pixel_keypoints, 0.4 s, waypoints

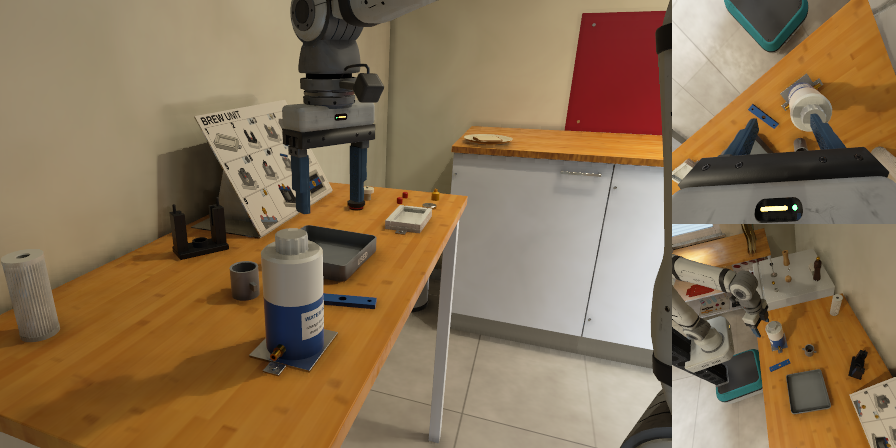R -7 -35 638, 1 94 33, -82 20 -54, 75. Camera 395, 0 -94 -33

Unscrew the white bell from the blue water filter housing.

R470327492505458489437476495
